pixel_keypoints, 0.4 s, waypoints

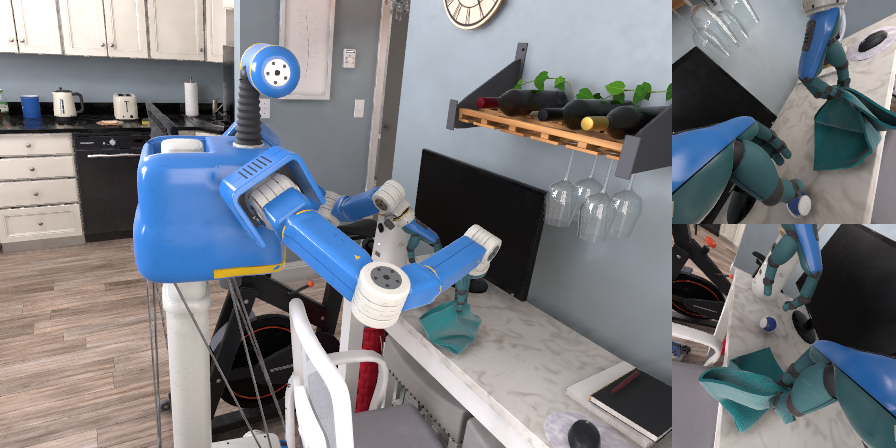R 317 206 1267, -9 96 26, 23 -24 94, 2, tips 14 36 125, 20 52 126, 4 53 126. L 248 115 1403, 0 94 34, -100 -2 6, 33, tips 15 -23 124, 21 -70 125, 4 -71 125. Base. Camera 1654, 6 -94 -35

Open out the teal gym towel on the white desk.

R629553500622619503621616497t505534485i499479490m501488494 L604541506593598503608598508i500501500m500500500 B500500500
